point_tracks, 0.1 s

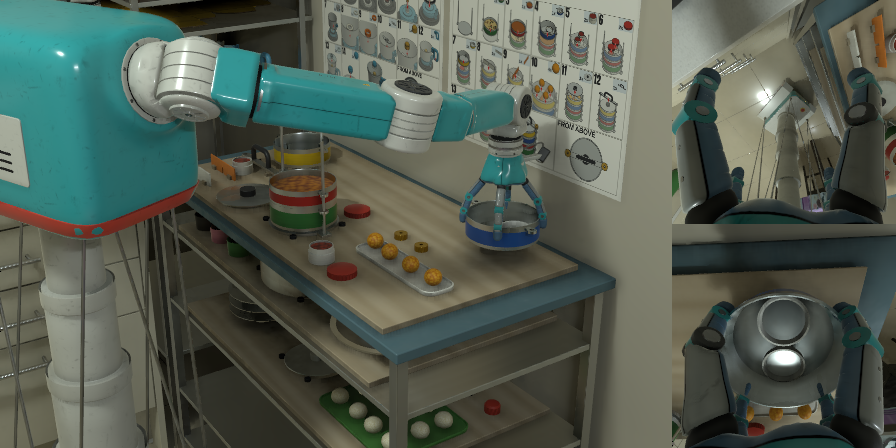R 298 -8 1714, 3 92 38, -27 37 -89, 126, tips 0 -71 122, 70 0 123, 0 68 123, -68 0 123. L -495 -297 1958, 2 92 40, 66 -31 69, 126, tips 0 83 117, 83 0 117, 0 -82 117, -83 0 117. Base. Camera 750, -2 -92 -39
0: (503.9, 154.8, 1.668)
1: (505.9, 204.1, 1.778)
2: (496.4, 234.0, 1.649)
3: (0.000, -0.071, 0.122)
4: (0.070, 0.000, 0.123)
5: (0.000, 0.068, 0.123)
6: (-0.068, 0.000, 0.123)
10: (86.2, 19.6, 1.910)
11: (122.1, 71.2, 2.008)
12: (62.9, 85.8, 1.908)
13: (0.000, 0.083, 0.117)
14: (0.083, 0.000, 0.117)
15: (0.000, -0.082, 0.117)
16: (-0.083, 0.000, 0.117)
base: (0.000, 0.000, 0.000)

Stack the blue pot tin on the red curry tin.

0: (504.0, 154.7, 1.668)
1: (505.5, 205.4, 1.772)
2: (496.9, 232.3, 1.655)
3: (0.000, -0.035, 0.126)
4: (0.005, 0.001, 0.117)
5: (0.000, 0.005, 0.116)
6: (-0.004, 0.001, 0.116)
10: (86.1, 19.6, 1.910)
11: (122.0, 71.2, 2.008)
12: (62.8, 85.8, 1.907)
14: (0.084, 0.000, 0.117)
15: (0.000, -0.083, 0.117)
